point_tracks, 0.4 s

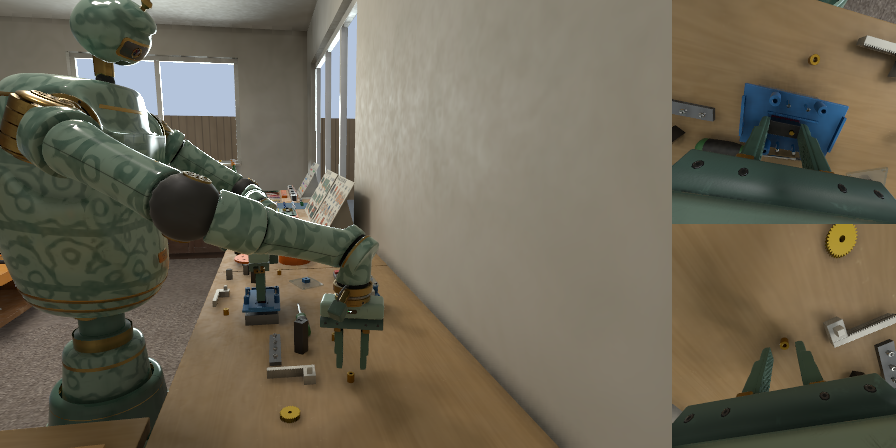R 28 252 750, -1 98 20, -100 -3 9, 32. L -188 172 1023, 1 98 20, -15 -20 97, 39. Base. Camera 1216, 1 -98 -20
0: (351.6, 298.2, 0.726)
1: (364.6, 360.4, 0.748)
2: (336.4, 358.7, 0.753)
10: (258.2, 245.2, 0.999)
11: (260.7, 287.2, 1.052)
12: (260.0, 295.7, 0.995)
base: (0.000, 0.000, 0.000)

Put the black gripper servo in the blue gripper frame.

0: (351.4, 298.0, 0.726)
1: (364.5, 360.2, 0.748)
2: (336.3, 358.6, 0.753)
10: (258.3, 248.2, 1.002)
11: (260.7, 290.7, 1.049)
12: (260.1, 297.8, 1.002)
